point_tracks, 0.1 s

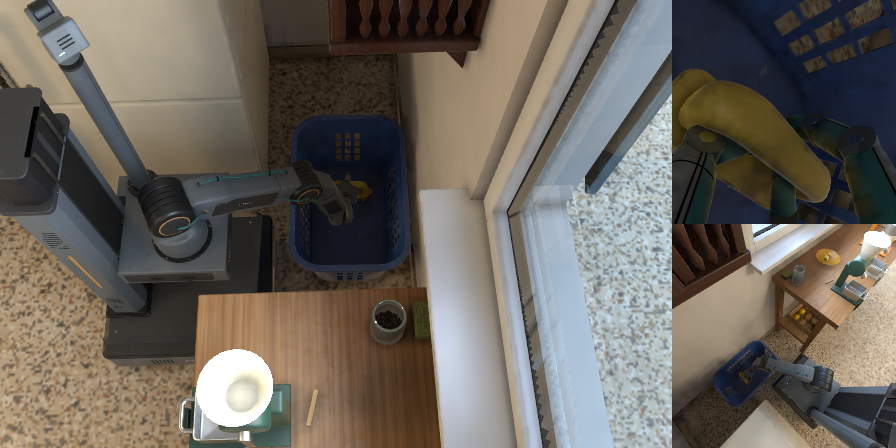R 45 -146 2366, 13 -42 90, 90 -32 -28, 1, tips 0 -9 145, 7 4 145, -7 3 144. Camera 2212, -1 -41 -91
0: (343.4, 195.1, 2.258)
1: (344.8, 183.2, 2.369)
2: (350.0, 181.3, 2.363)
3: (0.000, -0.009, 0.145)
4: (0.007, 0.004, 0.145)
5: (-0.007, 0.003, 0.144)

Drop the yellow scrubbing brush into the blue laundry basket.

0: (343.1, 195.5, 2.252)
1: (342.8, 184.3, 2.365)
2: (351.6, 181.0, 2.355)
3: (0.000, -0.019, 0.145)
4: (0.016, 0.009, 0.145)
5: (-0.016, 0.009, 0.144)
